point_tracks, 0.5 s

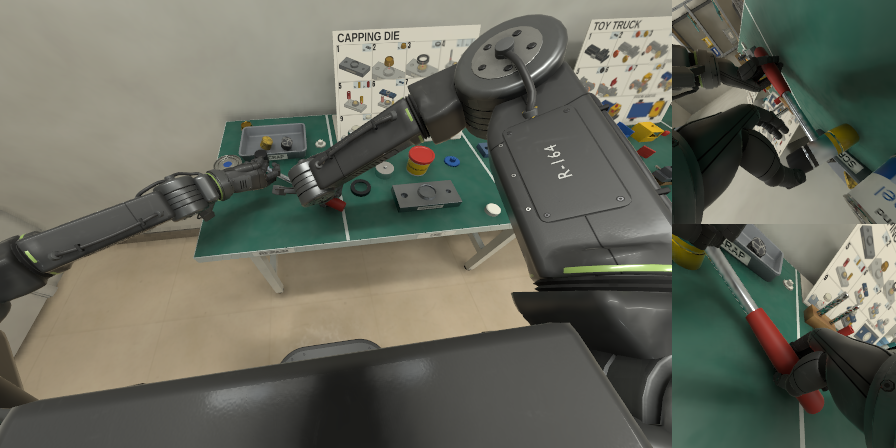R -31 -57 609, 1 56 83, 24 -81 54, 0, tips 13 35 103, 19 48 104, 5 44 102, -9 36 46, -18 35 43. L -189 -144 570, 1 -67 75, -99 -11 -8, 53, tips 13 -6 104, 20 -72 105, 5 -72 105, -8 -33 55, -18 -33 50. Base. Camera 491, 0 -55 -84
0: (320.7, 168.1, 0.509)
1: (322.6, 204.8, 0.603)
2: (324.6, 199.1, 0.614)
3: (0.013, 0.035, 0.103)
4: (0.019, 0.048, 0.104)
5: (0.005, 0.044, 0.102)
6: (-0.009, 0.036, 0.046)
7: (-0.018, 0.035, 0.043)
10: (245.1, 192.8, 0.480)
11: (244.8, 163.8, 0.567)
12: (274.4, 167.6, 0.573)
13: (0.013, -0.006, 0.104)
14: (0.020, -0.072, 0.105)
15: (0.005, -0.072, 0.105)
16: (-0.008, -0.033, 0.055)
17: (-0.018, -0.033, 0.050)
base: (0.000, 0.000, 0.000)

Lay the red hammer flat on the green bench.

0: (320.8, 167.9, 0.508)
1: (322.6, 204.6, 0.603)
2: (324.5, 198.9, 0.613)
3: (0.011, 0.045, 0.099)
4: (0.018, 0.041, 0.102)
5: (0.005, 0.043, 0.101)
10: (247.1, 200.0, 0.499)
11: (243.7, 165.0, 0.571)
12: (273.3, 167.7, 0.578)
13: (0.013, -0.007, 0.104)
15: (0.005, -0.071, 0.105)
17: (-0.017, -0.033, 0.049)
